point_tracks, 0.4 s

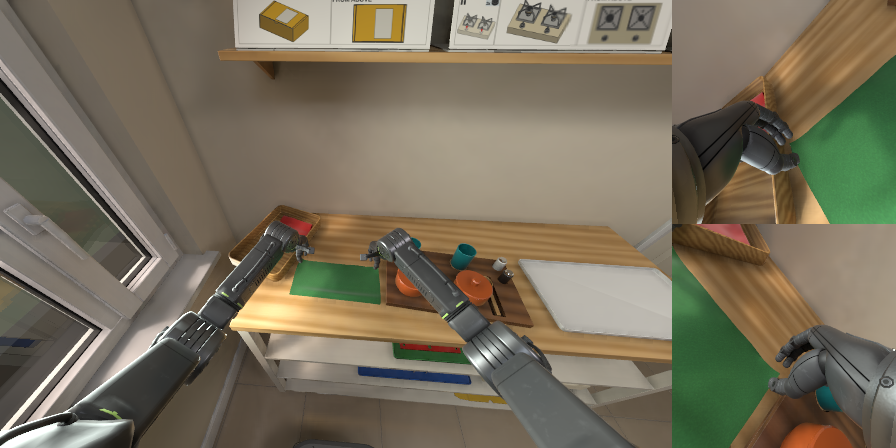R 130 130 757, 1 78 63, -10 -62 78, 23, tips 13 22 104, 20 57 105, 5 58 105, -9 34 55, -18 33 50. L -118 113 778, -1 78 62, -17 61 -77, 21, tips 13 -23 104, 20 -56 105, 5 -56 105, -8 -34 55, -18 -33 50. Base. Head 4 42. Camera 1528, 0 -74 -67
0: (377.3, 235.1, 0.682)
1: (374.9, 266.5, 0.741)
2: (371.9, 256.9, 0.774)
3: (0.013, 0.022, 0.104)
4: (0.020, 0.057, 0.105)
5: (0.005, 0.058, 0.105)
6: (-0.009, 0.034, 0.055)
7: (-0.018, 0.033, 0.050)
10: (297.9, 229.1, 0.703)
11: (299.4, 259.8, 0.762)
12: (302.7, 251.3, 0.793)
13: (0.013, -0.023, 0.104)
14: (0.020, -0.056, 0.105)
15: (0.005, -0.056, 0.105)
16: (-0.008, -0.034, 0.055)
17: (-0.018, -0.033, 0.050)
base: (0.000, 0.000, 0.000)
head: (0.070, 0.732)

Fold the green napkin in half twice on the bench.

0: (377.6, 244.7, 0.697)
1: (373.5, 271.9, 0.766)
2: (372.1, 264.4, 0.790)
3: (0.013, 0.027, 0.104)
4: (0.020, 0.050, 0.105)
5: (0.005, 0.052, 0.105)
6: (-0.009, 0.034, 0.056)
7: (-0.017, 0.033, 0.050)
10: (298.7, 237.3, 0.721)
11: (302.1, 263.9, 0.791)
12: (303.8, 257.6, 0.812)
13: (0.013, -0.029, 0.104)
14: (0.020, -0.050, 0.105)
15: (0.005, -0.048, 0.105)
17: (-0.017, -0.033, 0.049)
